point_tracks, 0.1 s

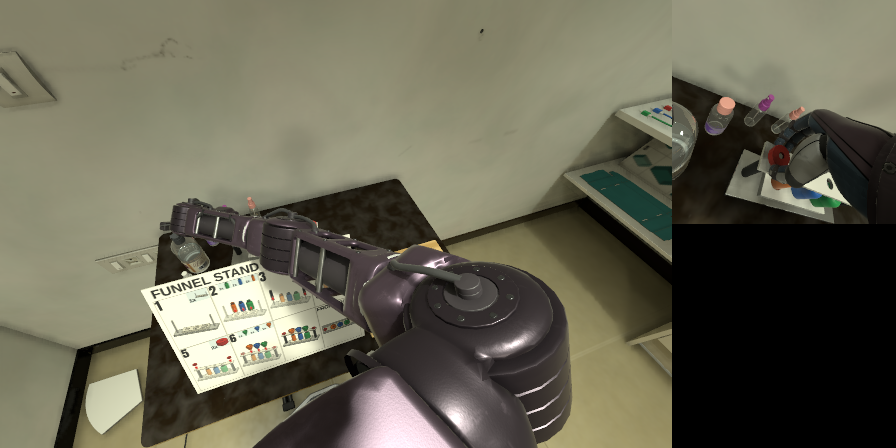R -308 21 755, -1 61 79, 13 -78 61, 22, tips 11 22 104, 21 56 105, 5 56 105, -8 33 51, -18 33 46. Base. Head -42 52. Camera 741, 0 -61 -79
0: (211.0, 201.9, 0.660)
1: (223.4, 236.4, 0.742)
2: (229.0, 224.6, 0.767)
3: (0.011, 0.022, 0.104)
4: (0.021, 0.056, 0.105)
5: (0.005, 0.056, 0.105)
6: (-0.008, 0.033, 0.051)
7: (-0.018, 0.033, 0.046)
base: (0.000, 0.000, 0.000)
head: (-0.741, 0.914)

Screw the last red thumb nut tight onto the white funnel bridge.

0: (210.9, 201.7, 0.660)
1: (224.6, 237.0, 0.740)
2: (227.6, 223.9, 0.769)
3: (0.011, 0.020, 0.104)
4: (0.021, 0.060, 0.105)
5: (0.005, 0.060, 0.105)
6: (-0.008, 0.033, 0.052)
7: (-0.018, 0.033, 0.047)
head: (-0.740, 0.914)
